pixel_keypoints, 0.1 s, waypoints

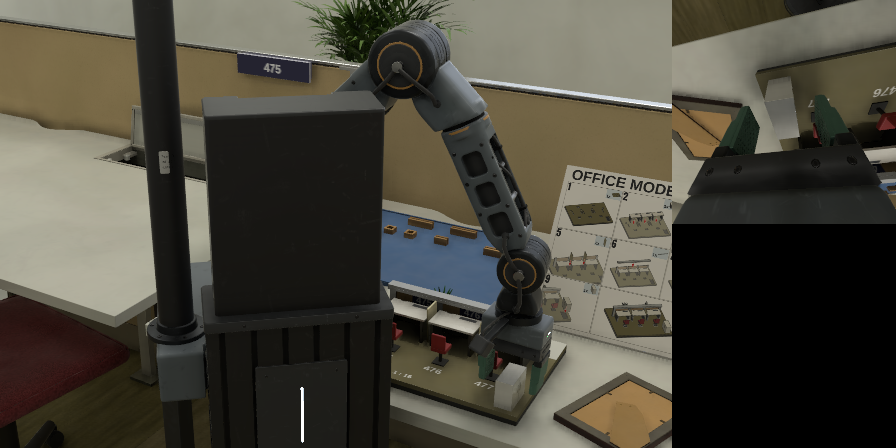R 269 231 1380, -3 92 39, -86 -22 46, 70. Base. Camera 812, 0 -92 -39

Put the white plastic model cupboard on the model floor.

R684579487704698487648673488 B500500500
